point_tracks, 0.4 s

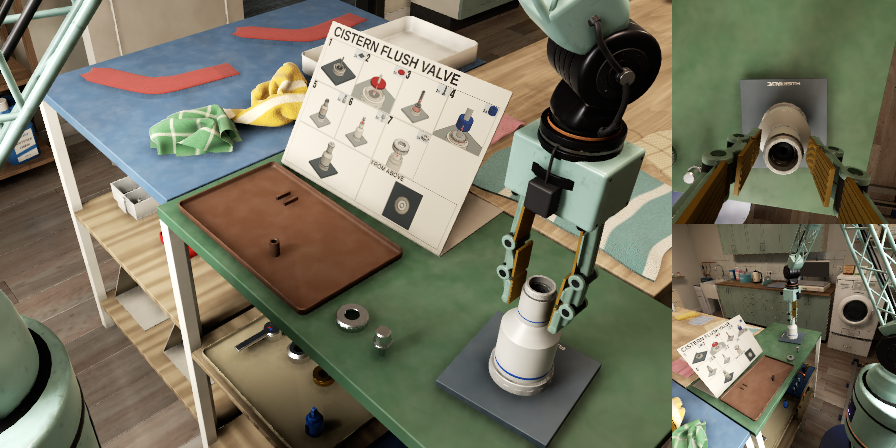R 262 97 908, -1 79 62, 67 47 -58, 60. Camera 793, 0 -79 -61
0: (555.9, 224.9, 0.834)
1: (511.9, 281.4, 0.931)
2: (563.2, 314.0, 0.885)

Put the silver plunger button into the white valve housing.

0: (562.5, 183.3, 0.798)
1: (520.4, 249.3, 0.891)
2: (564.8, 275.8, 0.853)
